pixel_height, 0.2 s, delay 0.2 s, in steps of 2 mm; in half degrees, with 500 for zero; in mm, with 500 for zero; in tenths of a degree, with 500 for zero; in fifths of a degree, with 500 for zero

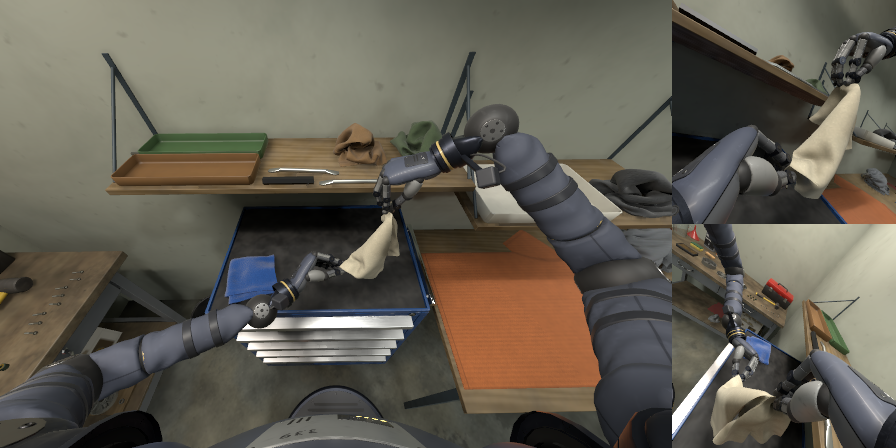R 114 347 353, -15 99 1, -98 -15 12, 0, tips 13 38 126, 21 50 125, 4 50 126, -13 46 122, -28 49 110. L 13 532 311, 93 34 15, 2 37 -93, 0, tips 17 -41 125, 23 -54 126, 4 -45 125, -12 -47 122, -28 -49 109. Base. Head 0 49. Camera 1649, 0 75 66, 100 0 0

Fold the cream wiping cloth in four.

R387207651t504527489i499487495m501492497l500501500 L334263564520507507500t501475489i497515494m501504498r500500500l500500500 E500500
